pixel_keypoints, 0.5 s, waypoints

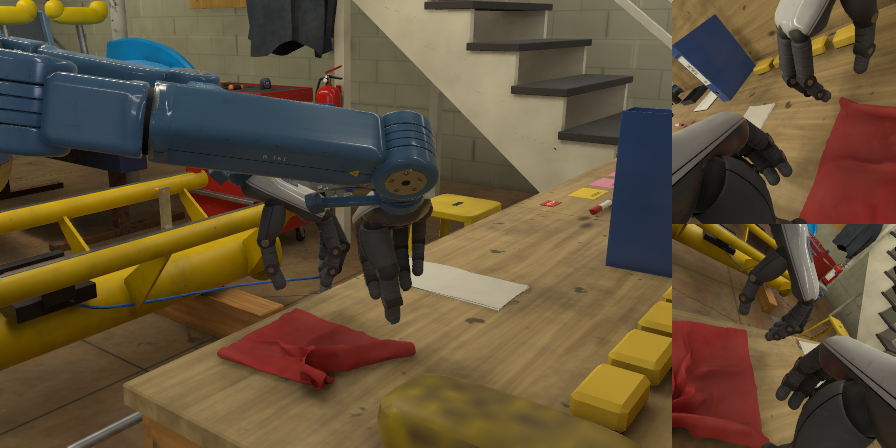R 73 108 1027, 13 93 35, -14 -33 93, 57, tips 21 27 177, 30 105 178, 6 105 178, -18 106 172, -39 109 155. L -56 89 1183, 5 96 27, -99 8 -10, 56, tips 21 -28 177, 30 -105 178, 5 -106 178, -18 -106 173, -39 -109 155. Camera 1345, -1 -96 -28

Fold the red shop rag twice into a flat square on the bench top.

R537554536547682529545645532t500499500i500500500m500500500l500499500 L461520495441622497485619495t500501500i500500499m500500499r500500500l500500500
